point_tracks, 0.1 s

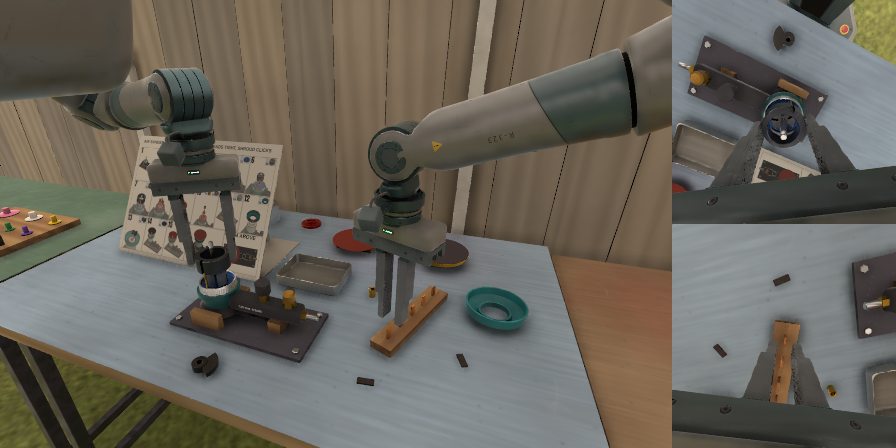R 91 140 567, 2 91 42, -74 -26 61, 20. L -215 51 615, 2 91 42, -98 11 -19, 58. Base. Camera 431, -2 -91 -42
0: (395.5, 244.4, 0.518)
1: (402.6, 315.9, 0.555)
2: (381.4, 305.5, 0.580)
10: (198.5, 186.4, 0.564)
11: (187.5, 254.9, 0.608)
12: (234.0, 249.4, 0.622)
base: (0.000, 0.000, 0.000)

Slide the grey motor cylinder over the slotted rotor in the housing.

0: (395.5, 244.4, 0.517)
1: (402.7, 316.0, 0.555)
2: (381.4, 305.5, 0.580)
10: (198.7, 189.4, 0.566)
11: (189.6, 257.3, 0.609)
12: (232.3, 252.2, 0.623)
